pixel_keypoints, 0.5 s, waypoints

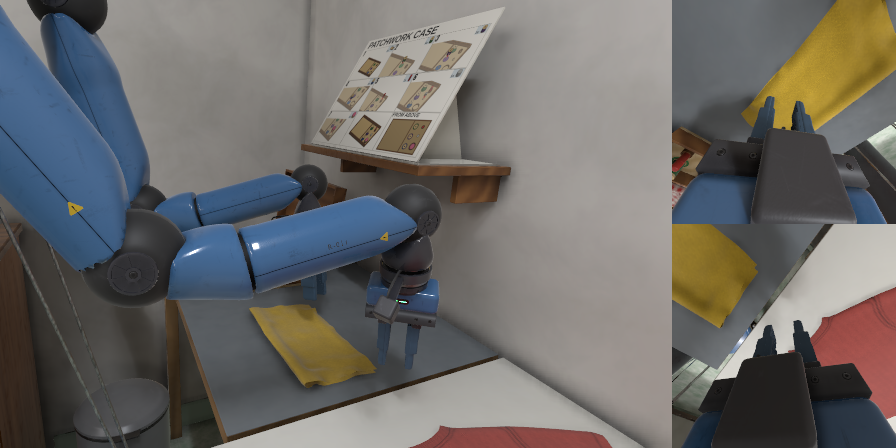R 89 193 605, -3 93 38, 98 11 -19, 28. L -44 139 849, 5 99 17, -47 17 -87, 28. Base. Camera 420, 6 -97 -24

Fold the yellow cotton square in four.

R583596274569698340605720302 L484535356487635378487615389 B500500500
